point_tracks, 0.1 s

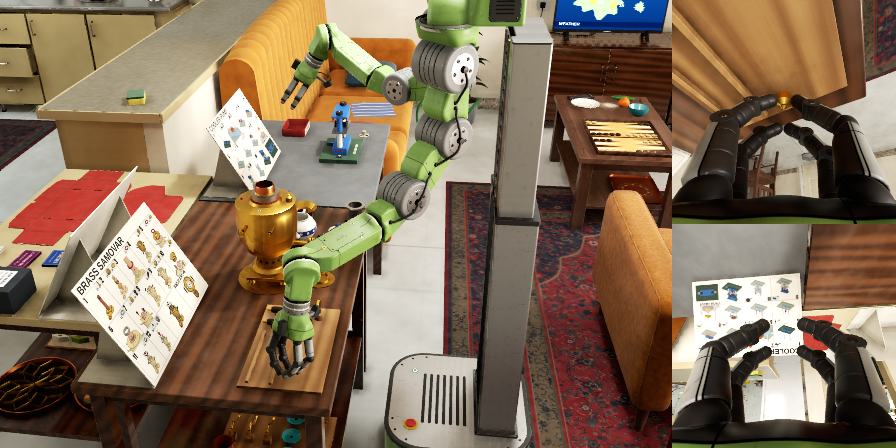R -151 -410 2293, -49 70 51, -20 48 -85, 30, tips 18 -23 147, 18 23 147, -18 23 147, -18 -23 146. L -111 333 1583, -14 94 31, 79 29 -54, 13, tips 19 14 146, 18 -15 147, -18 -9 145, -18 8 144. Base. Camera 1111, -2 -87 -49
0: (306.6, 70.2, 2.231)
1: (291.5, 97.1, 2.314)
2: (287.6, 102.1, 2.272)
3: (0.018, -0.023, 0.147)
4: (0.018, 0.023, 0.147)
5: (-0.018, 0.023, 0.147)
6: (-0.018, -0.023, 0.146)
10: (293.0, 321.0, 1.547)
11: (292.3, 371.0, 1.574)
12: (281.4, 365.1, 1.592)
13: (0.019, 0.014, 0.146)
14: (0.018, -0.015, 0.147)
15: (-0.018, -0.009, 0.145)
16: (-0.018, 0.008, 0.144)
base: (0.000, 0.000, 0.000)

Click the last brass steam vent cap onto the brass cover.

0: (306.7, 70.2, 2.231)
1: (291.6, 97.1, 2.314)
2: (287.7, 102.1, 2.272)
3: (0.018, -0.022, 0.147)
5: (-0.018, 0.024, 0.147)
10: (290.6, 307.7, 1.547)
11: (287.3, 356.5, 1.579)
12: (281.0, 352.7, 1.591)
13: (0.019, 0.009, 0.145)
14: (0.018, -0.006, 0.144)
15: (-0.018, -0.006, 0.144)
16: (-0.018, 0.006, 0.144)
